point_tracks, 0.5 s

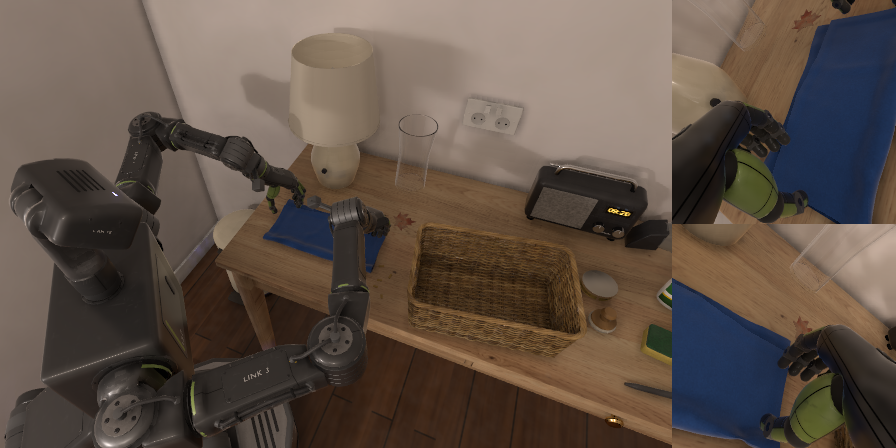R 73 40 1047, 3 68 74, 51 -65 57, 52, tips 15 14 124, 21 80 125, 4 80 125, -13 81 122, -28 82 109. L -138 -49 1122, -2 70 71, -91 29 -31, 52, tips 15 -13 125, 21 -80 125, 4 -80 125, -13 -81 122, -28 -83 109. Camera 863, -3 -68 -73
0: (364.1, 205.7, 0.958)
1: (356.6, 247.8, 1.026)
2: (369.5, 229.4, 1.067)
3: (0.015, 0.014, 0.124)
4: (0.021, 0.080, 0.125)
5: (0.004, 0.080, 0.125)
6: (-0.013, 0.081, 0.122)
7: (-0.028, 0.082, 0.109)
10: (282.0, 170.9, 1.037)
11: (273.0, 208.8, 1.111)
12: (297.4, 201.7, 1.133)
13: (0.015, -0.013, 0.125)
14: (0.021, -0.080, 0.125)
15: (0.004, -0.080, 0.125)
16: (-0.013, -0.081, 0.122)
17: (-0.028, -0.083, 0.109)

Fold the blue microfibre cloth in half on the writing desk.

0: (363.1, 211.9, 0.948)
1: (356.4, 254.1, 1.016)
2: (368.2, 234.5, 1.058)
3: (0.015, 0.013, 0.124)
4: (0.021, 0.081, 0.125)
10: (275.8, 178.3, 1.025)
11: (270.4, 218.5, 1.094)
12: (290.5, 205.5, 1.129)
13: (0.015, -0.014, 0.124)
15: (0.004, -0.080, 0.126)
